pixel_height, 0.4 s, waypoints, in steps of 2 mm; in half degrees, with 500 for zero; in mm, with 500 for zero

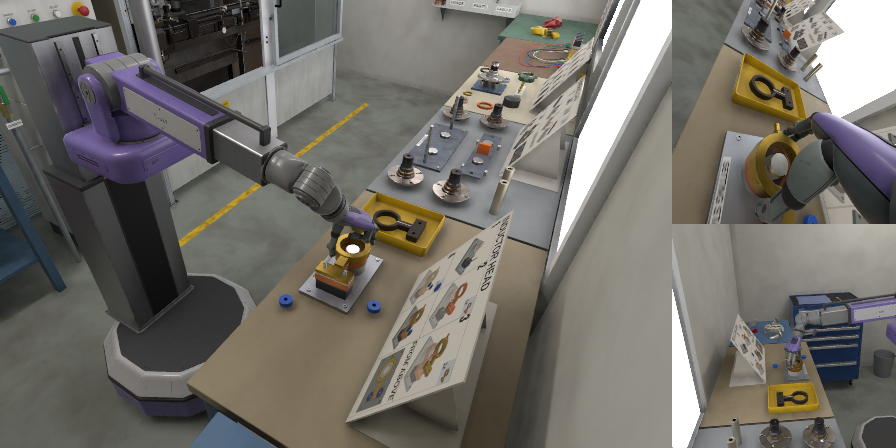R 65 653 738, 1 100 -6, 86 2 50, 93, tips 15 -5 122, 24 103 119, 6 102 123, -8 29 66, -17 31 58. Camera 1594, 3 62 78, 100 -4 0

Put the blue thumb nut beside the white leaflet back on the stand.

R352233488506500501501t500496499i500502499m500502500r499502510l500500508
